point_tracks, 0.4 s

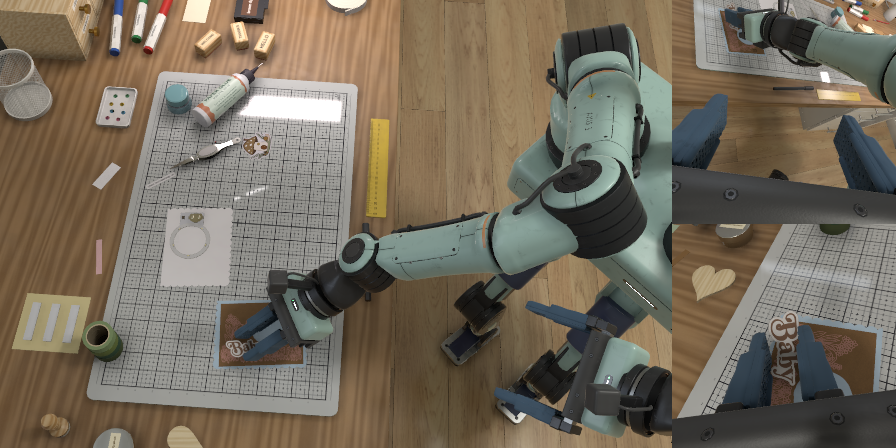R -124 173 999, -76 55 36, -40 -82 41, 25. L 216 147 784, -68 -20 71, 37 -93 9, 94. Camera 1771, 3 -45 -89
0: (310.9, 300.4, 0.956)
1: (255.1, 356.1, 0.990)
2: (244.2, 328.2, 1.009)
10: (626.7, 391.3, 0.699)
11: (540.8, 305.2, 0.789)
12: (506.6, 399.3, 0.779)

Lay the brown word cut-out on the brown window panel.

0: (308.8, 309.1, 0.973)
1: (253.8, 365.7, 1.005)
2: (241.4, 329.1, 1.030)
10: (626.5, 391.4, 0.699)
11: (540.6, 305.3, 0.789)
12: (506.4, 399.4, 0.779)
